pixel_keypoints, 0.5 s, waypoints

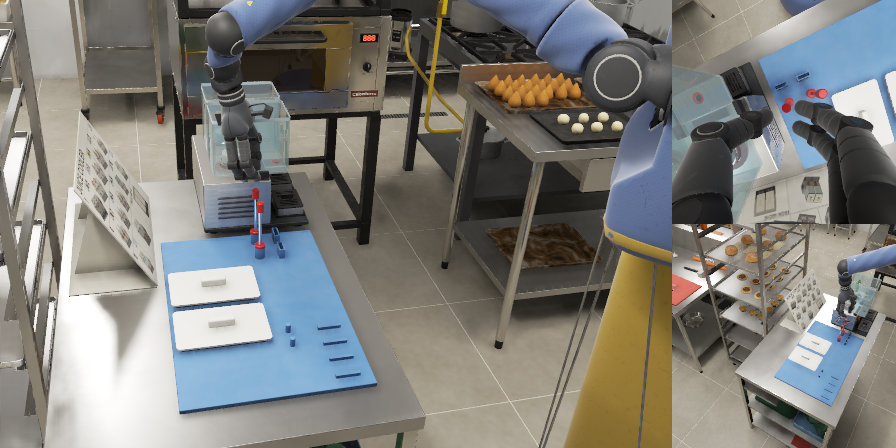R -198 -130 1728, 18 82 55, -20 58 -79, 26, tips 0 -26 176, 15 23 177, -15 23 178. Base. Camera 1000, 6 -86 -51

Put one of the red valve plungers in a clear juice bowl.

R403362506419420508413438504t500499501i500503501m500503500 B500500500
